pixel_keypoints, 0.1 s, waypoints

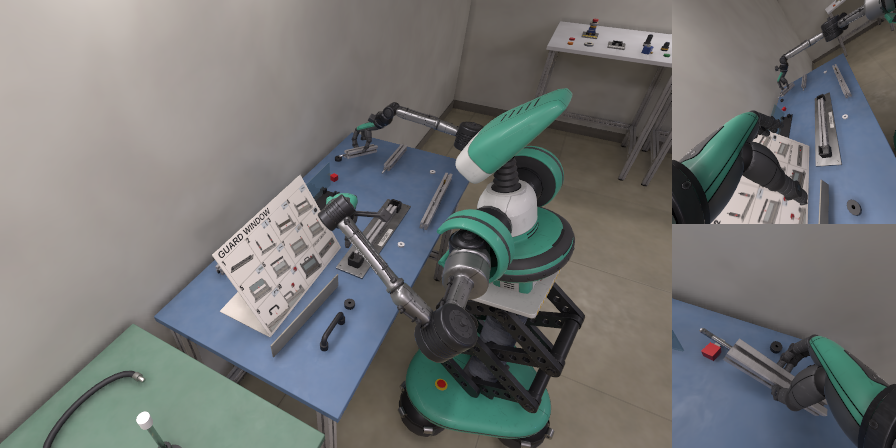R 107 -328 1809, -15 86 50, -74 -43 52, 25, tips 15 27 124, 23 67 125, 7 67 125, -10 41 57, -21 40 52. L 36 1 1099, 5 57 82, -10 82 -56, 96, tips 15 12 123, 21 -106 124, 4 -106 125, -13 -107 122, -28 -104 102. Base. Camera 1791, -1 -76 -65

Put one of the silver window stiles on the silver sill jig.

R528347472519388446513385441t502517495i499493498m500491497r500501499l500501499 L511457500511527500514473500 B500500500
